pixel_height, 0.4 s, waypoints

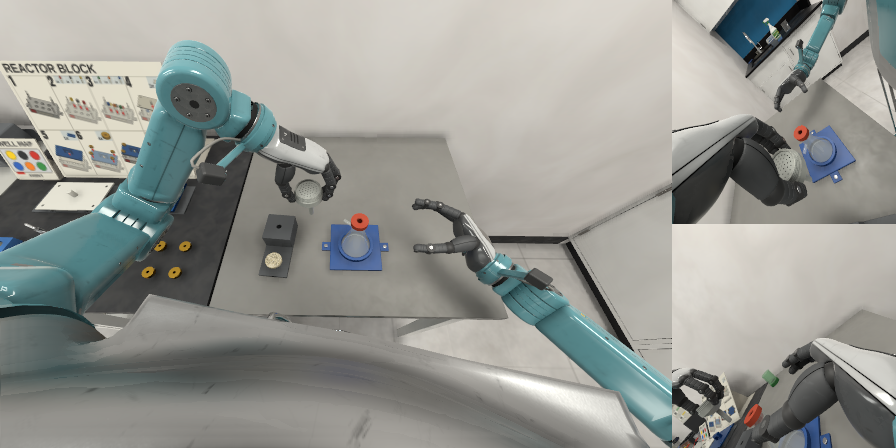R 169 385 227, -98 0 19, 19 0 98, 88, tips 15 -5 125, 21 99 126, 4 98 126. L -49 331 262, -1 100 1, -99 -1 -17, 46, tips 15 -14 124, 22 -75 126, 4 -77 126. Base. Head 11 59. Camera 539, 0 86 51, 100 0 0

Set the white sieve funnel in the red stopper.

R420224153500500500501t500500500i500500500m500500500 L359191236499554499485t502475495i499516496m501509498 B500500500
